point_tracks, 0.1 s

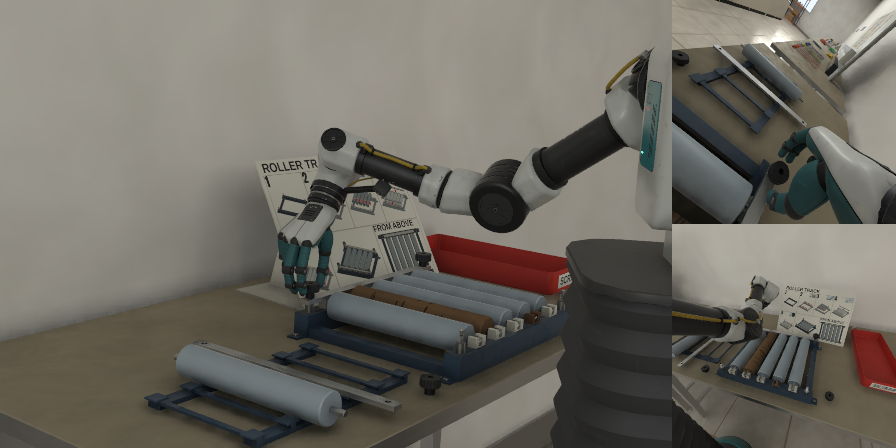R -46 103 1754, -5 98 20, -54 14 -83, 47, tips 15 15 124, 24 78 125, 6 77 125, -10 40 66, -21 39 58. Base. Camera 532, 5 -98 -19
0: (311.4, 214.3, 1.730)
1: (319.2, 278.8, 1.782)
2: (297.3, 286.2, 1.726)
3: (0.015, 0.015, 0.124)
4: (0.024, 0.078, 0.125)
5: (0.006, 0.077, 0.125)
6: (-0.010, 0.040, 0.066)
7: (-0.021, 0.039, 0.058)
base: (0.000, 0.000, 0.000)

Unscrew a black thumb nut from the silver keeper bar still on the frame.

0: (311.9, 214.3, 1.730)
1: (324.6, 280.5, 1.772)
2: (292.7, 284.7, 1.733)
3: (0.015, 0.016, 0.124)
4: (0.023, 0.078, 0.125)
5: (0.006, 0.078, 0.125)
7: (-0.021, 0.039, 0.059)
